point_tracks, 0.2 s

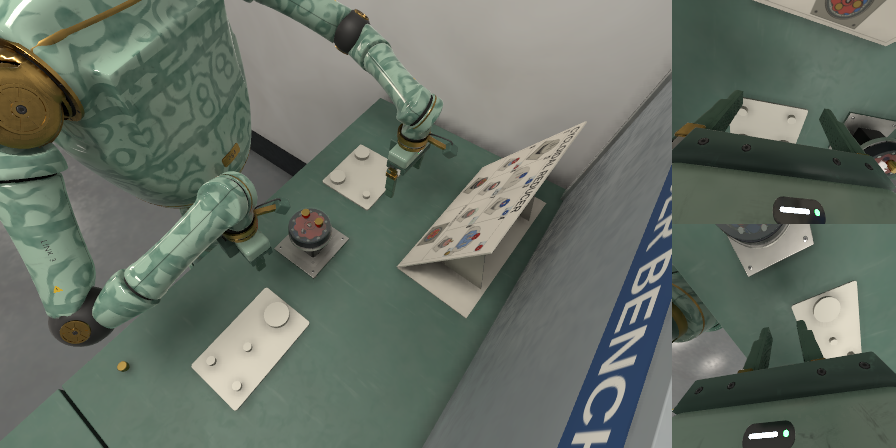R -172 70 758, 1 53 85, 67 63 -40, 35. L 167 -114 894, 1 54 84, -64 65 -41, 108. Base. Camera 806, -1 -54 -84
0: (239.6, 226.9, 0.656)
1: (245.3, 248.0, 0.769)
2: (260.7, 265.7, 0.747)
10: (410.8, 141.1, 0.793)
11: (387.6, 192.6, 0.868)
12: (416.8, 161.5, 0.920)
base: (0.000, 0.000, 0.000)

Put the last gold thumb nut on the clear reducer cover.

0: (215.1, 243.6, 0.651)
1: (220.5, 266.7, 0.759)
2: (243.0, 277.0, 0.746)
10: (410.8, 141.0, 0.793)
11: (387.6, 192.5, 0.868)
12: (416.7, 161.4, 0.920)
